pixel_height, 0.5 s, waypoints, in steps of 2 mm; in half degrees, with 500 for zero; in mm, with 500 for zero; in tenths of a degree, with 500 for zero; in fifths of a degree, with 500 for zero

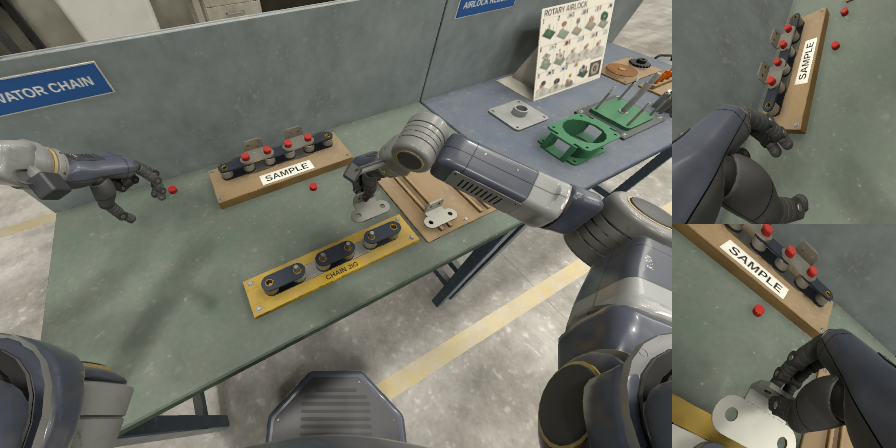R 66 470 421, 2 100 -4, -46 4 89, 0, tips 15 39 124, 24 54 125, 6 53 125, -10 42 56, -22 42 51. L -368 393 326, 0 100 0, -43 0 -90, 49, tips 15 -15 124, 24 -79 126, 6 -79 126, -10 -40 66, -21 -39 60. Base. Head 0 54. Camera 1435, 0 81 58, 100 0 0

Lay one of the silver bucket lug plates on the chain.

R317224482496499498501t502519492i498492497m499491495r500500500l500500500 L142203521500500500501t500500500i500500500m500500500r500500500l500499500 B500500500
